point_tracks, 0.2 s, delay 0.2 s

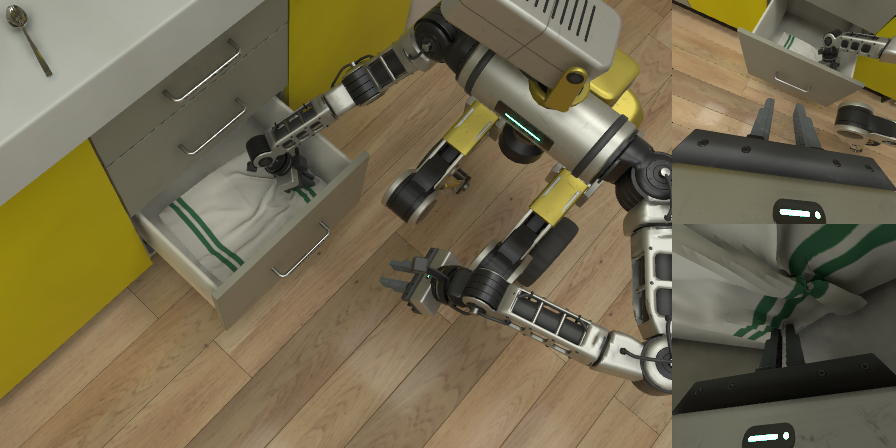R -69 -112 1781, 50 27 82, -13 -92 38, 7. L 104 93 1280, -65 -8 75, 52 -77 37, 28. Camera 1765, 6 -39 -92
0: (281.8, 163.3, 1.682)
1: (308.7, 184.1, 1.776)
2: (307.5, 174.7, 1.786)
10: (441.6, 282.7, 1.190)
11: (397.7, 262.9, 1.289)
12: (385.0, 283.7, 1.271)

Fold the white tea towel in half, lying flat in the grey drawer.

0: (283.2, 164.0, 1.681)
1: (310.0, 183.9, 1.775)
2: (309.0, 176.1, 1.784)
10: (441.5, 282.7, 1.190)
11: (397.6, 263.0, 1.289)
12: (385.0, 283.8, 1.272)
